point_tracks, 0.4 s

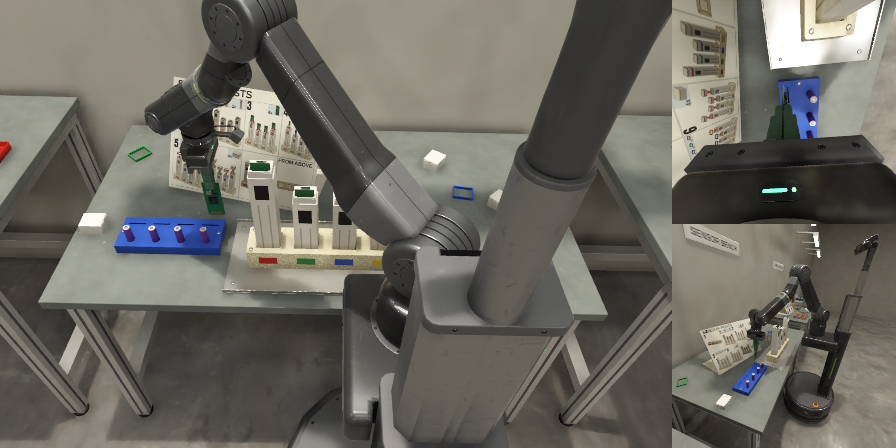R -299 -97 1152, -1 70 72, -2 72 -70, 1. Base. Camera 926, 2 -70 -72
0: (199.2, 140.8, 1.066)
1: (209.9, 179.3, 1.160)
2: (208.2, 185.1, 1.145)
base: (0.000, 0.000, 0.000)

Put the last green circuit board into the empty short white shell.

0: (236.0, 107.0, 1.037)
1: (246.3, 149.3, 1.130)
2: (245.1, 154.6, 1.117)
